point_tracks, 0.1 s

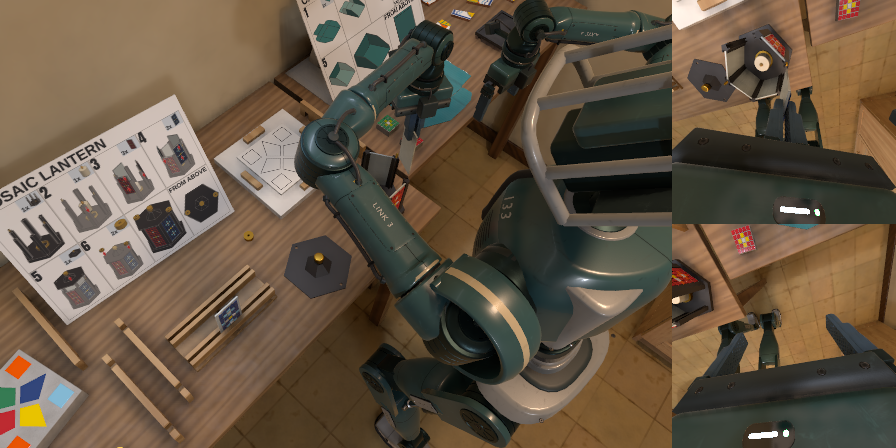R 350 -267 1123, -6 51 86, 74 -56 38, 110. L 155 -186 1048, -3 59 80, 95 -23 21, 5. Base. Camera 1039, 6 -51 -86
0: (515.4, 57.3, 1.020)
1: (476.7, 114.7, 1.099)
2: (513.5, 87.0, 1.148)
10: (421.2, 83.8, 0.952)
11: (416.8, 130.5, 1.051)
12: (405.7, 132.8, 1.046)
base: (0.000, 0.000, 0.000)

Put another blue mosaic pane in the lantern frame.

0: (515.3, 57.4, 1.020)
1: (476.6, 114.8, 1.098)
2: (513.5, 87.1, 1.148)
10: (420.5, 86.5, 0.957)
11: (415.2, 132.8, 1.055)
12: (406.2, 134.7, 1.051)
